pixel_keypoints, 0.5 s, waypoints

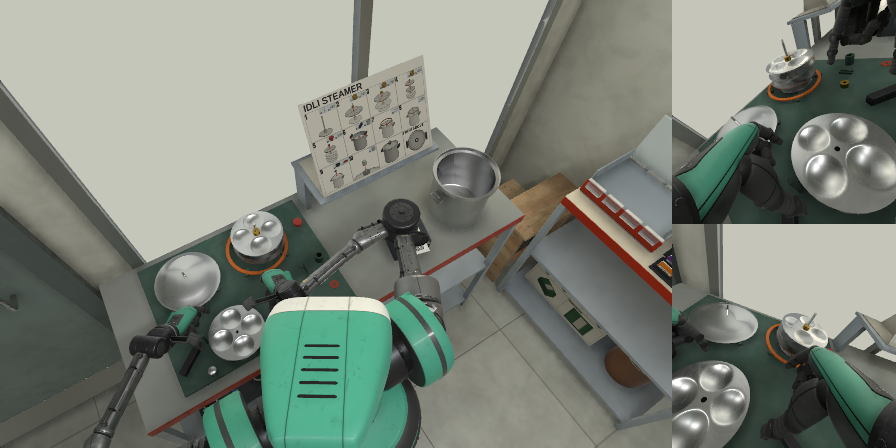R -192 201 1207, -24 57 78, -33 -81 49, 60, tips 16 -4 125, 15 98 126, 6 43 74, -10 41 65, -22 39 59. L -375 297 1225, 27 51 82, -1 85 -52, 60, tips 15 5 124, 15 -98 125, 6 -43 74, -10 -41 66, -21 -39 59. Base. Camera 1252, 0 -54 -84

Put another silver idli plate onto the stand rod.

R435611531434660526426618529t500500500i500500500m500500500r500499501l500500500 L345633500t500500500m501500499r500500500l500500500 B500500500
